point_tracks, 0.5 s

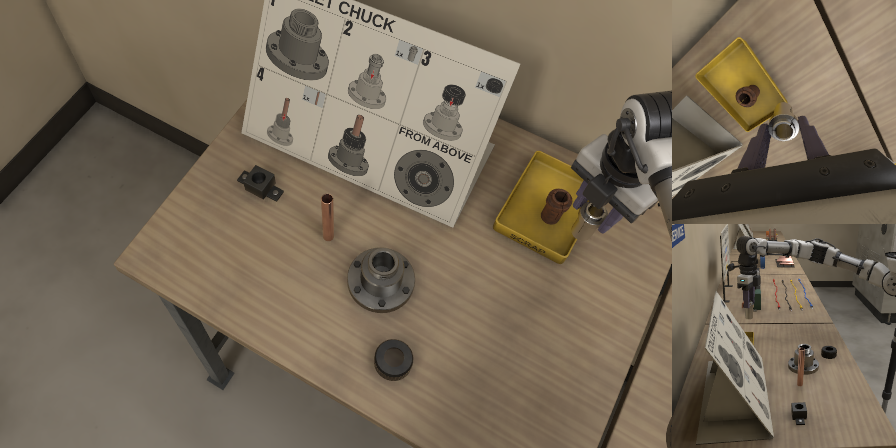R 378 -17 1001, 1 47 88, 60 70 -38, 40. Base. Camera 1040, -1 -46 -89
0: (623.1, 167.2, 0.895)
1: (578.2, 197.5, 1.012)
2: (608.5, 225.9, 0.990)
base: (0.000, 0.000, 0.000)

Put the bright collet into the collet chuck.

0: (532.5, 170.6, 0.869)
1: (499.2, 203.9, 0.984)
2: (523.5, 228.3, 0.965)
